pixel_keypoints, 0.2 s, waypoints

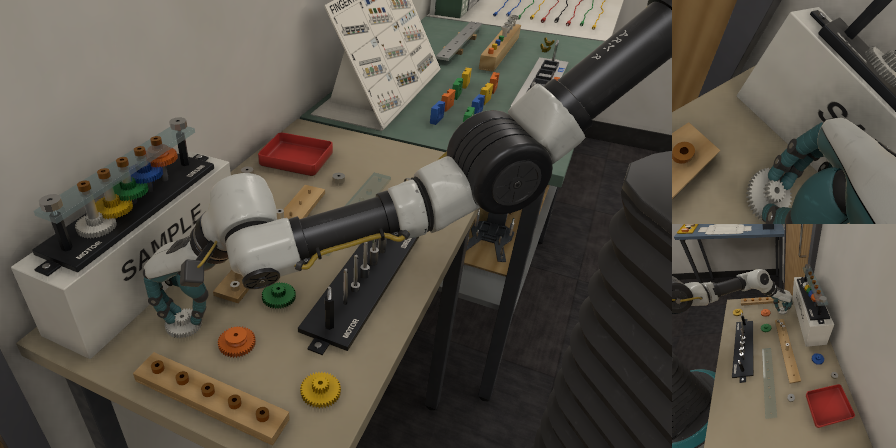R -225 127 815, -4 81 59, -96 -20 20, 20, tips 14 22 125, 24 56 126, 6 57 126, -10 40 66, -21 39 60. Base. Camera 608, 0 -81 -59

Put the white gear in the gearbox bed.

R331529496358634495326621498t500494500i500510500m500510500r500500500l500499500 B500500500
